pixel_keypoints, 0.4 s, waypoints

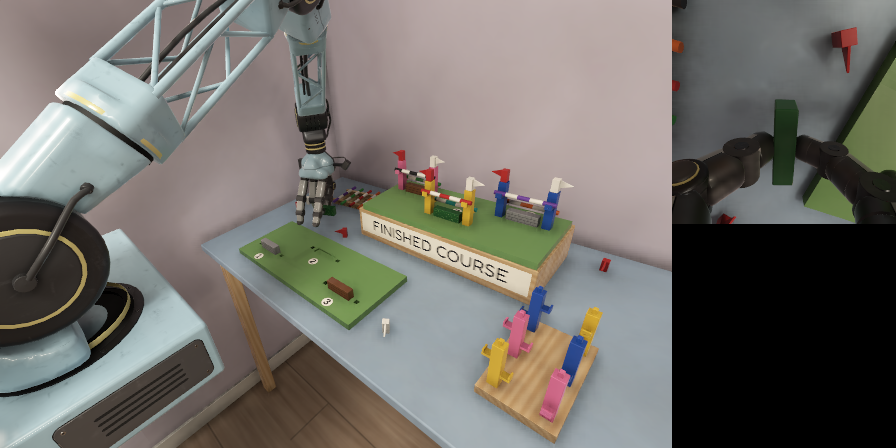R -38 -57 1069, 11 88 46, -43 46 -77, 11, tips 0 -18 174, 30 108 170, 0 16 176, -30 98 175. Base. Camera 544, -12 -86 -50

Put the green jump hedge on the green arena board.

R481439397488494398484499407t500520491i500501499m500470485r500499500
